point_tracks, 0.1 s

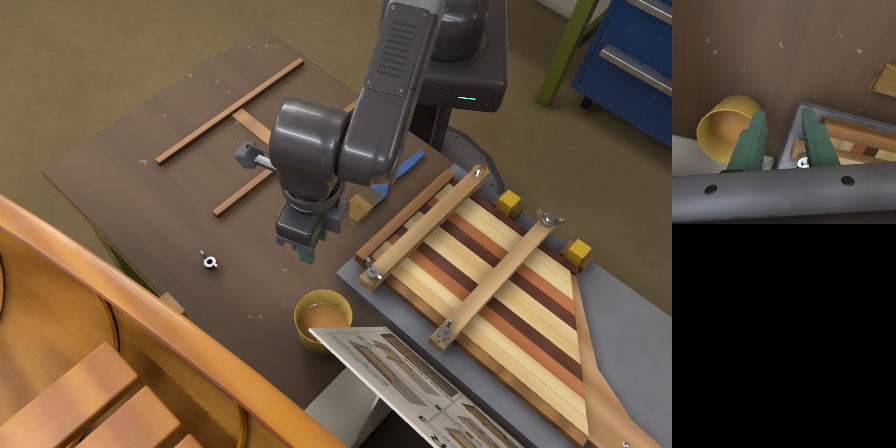R -31 27 839, -1 52 85, 39 -78 49, 30. Base. Camera 846, 2 -53 -85
0: (310.2, 193.4, 0.737)
1: (304.6, 257.5, 0.827)
2: (319.4, 228.5, 0.851)
base: (0.000, 0.000, 0.000)

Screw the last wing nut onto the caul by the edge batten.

0: (293.6, 190.8, 0.738)
1: (295.4, 256.3, 0.828)
2: (299.4, 224.9, 0.854)
